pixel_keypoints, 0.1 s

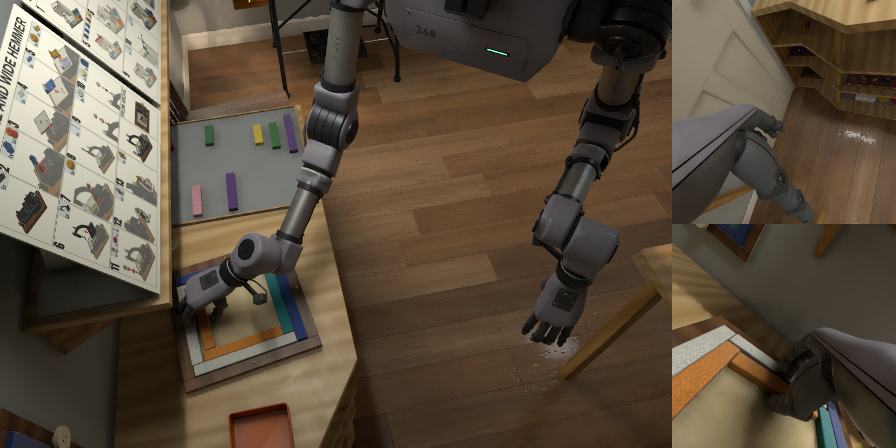R -297 208 1141, -24 63 74, -90 13 -41, 34, tips 15 23 125, 23 73 125, 5 71 125, -11 40 64, -27 38 57. L 418 169 1044, 20 24 95, 41 -90 14, 96, tips 15 12 123, 26 -105 124, 5 -106 125, -16 -106 122, -40 -102 103. Base. Camera 1881, -3 -57 -82

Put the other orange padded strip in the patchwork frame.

R370594501377635500356641502t501499500i500499500m500499500r500500501l500500501 L714613500 B500500500
